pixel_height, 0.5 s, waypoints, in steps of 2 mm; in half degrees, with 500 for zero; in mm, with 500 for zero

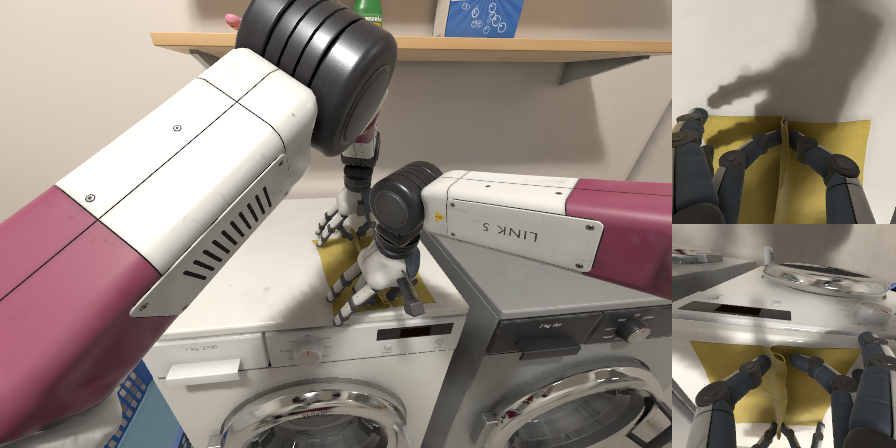R 81 344 348, -3 96 26, -96 4 -28, 21, tips 0 -24 144, 23 87 141, 0 15 144, -23 87 141. L 45 341 566, -2 98 17, 99 0 14, 1, tips 0 12 143, 23 -88 140, 0 -7 145, -23 -88 140. Camera 1210, 0 48 88, 100 0 0

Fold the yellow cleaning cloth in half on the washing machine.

R376299431499500501481t500507499i500495503m500497499r500495503 L352234434500500500499t500499500i500500500m500501500r500500500
